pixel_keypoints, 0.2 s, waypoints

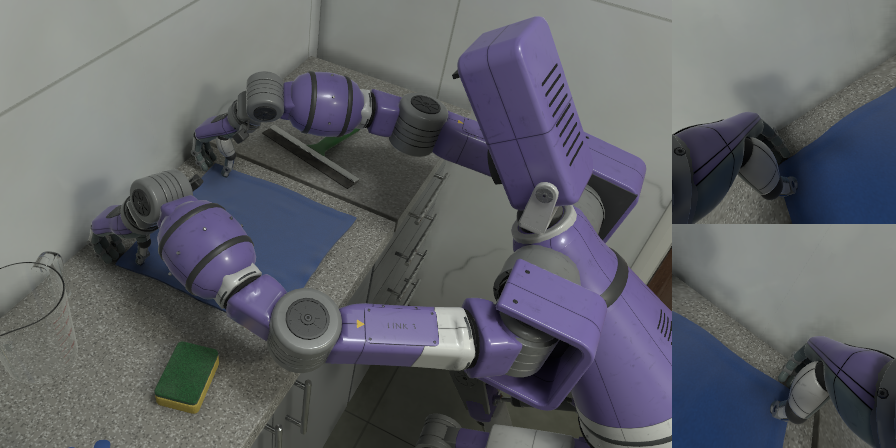R -244 -114 1287, -9 72 69, -90 -35 25, 30, tips 15 25 124, 21 69 125, 4 70 125, -13 69 121. L -359 52 1101, -8 71 69, 90 35 -25, 30, tips 15 -25 124, 21 -69 125, 4 -70 125, -12 -70 122. Camera 847, 8 -72 -69

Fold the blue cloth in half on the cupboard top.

R375343502391422501367410502t500499500m500500499 L283469502306554501281536502t500501500i500500500m500500500r500500500
